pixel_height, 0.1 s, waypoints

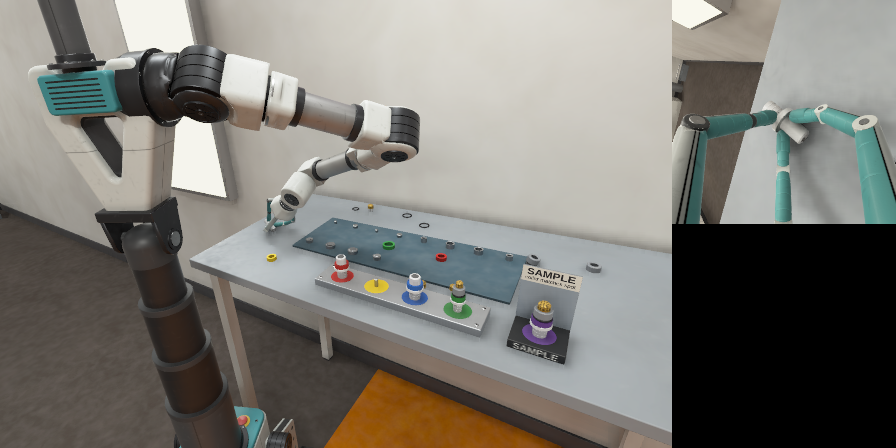R -267 537 1187, -46 62 64, 36 78 -50, 16, tips 0 -15 198, 13 6 198, -13 6 198. Base. Camera 561, -3 42 91, 100 8 0

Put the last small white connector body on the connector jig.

R270223025499501501495t500520493i474487489m526487489 B501500500
